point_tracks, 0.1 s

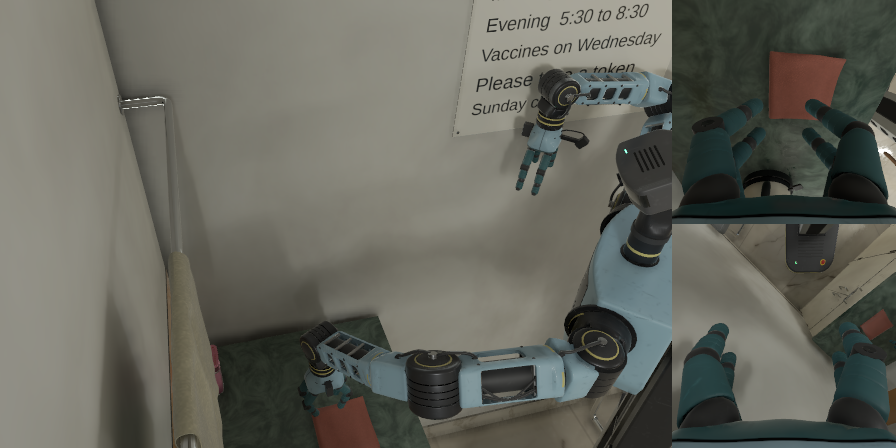R 476 -121 1374, 0 76 65, -51 55 -66, 112, tips 19 -66 131, 19 66 131, -19 66 131, -19 -66 131. L -23 411 1335, 4 76 65, 95 -23 21, 43, tips 19 30 131, 19 -30 132, -19 -30 132, -19 30 131. Camera 2161, 0 -76 -65
0: (546.6, 128.6, 1.296)
1: (542.1, 159.0, 1.417)
2: (526.3, 186.3, 1.331)
3: (0.019, -0.066, 0.131)
4: (0.019, 0.066, 0.131)
5: (-0.019, 0.066, 0.131)
6: (-0.019, -0.066, 0.131)
10: (322.3, 369.5, 1.257)
11: (337.8, 396.0, 1.342)
12: (311.9, 404.0, 1.328)
13: (0.019, 0.030, 0.131)
14: (0.019, -0.030, 0.132)
15: (-0.019, -0.030, 0.132)
16: (-0.019, 0.030, 0.131)

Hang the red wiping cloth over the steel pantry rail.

0: (546.6, 128.6, 1.297)
1: (542.1, 159.1, 1.417)
2: (526.3, 186.3, 1.331)
10: (319.5, 380.8, 1.275)
11: (333.0, 407.3, 1.359)
12: (310.5, 413.1, 1.349)
13: (0.019, 0.026, 0.131)
14: (0.019, -0.025, 0.131)
15: (-0.019, -0.025, 0.131)
16: (-0.019, 0.025, 0.131)
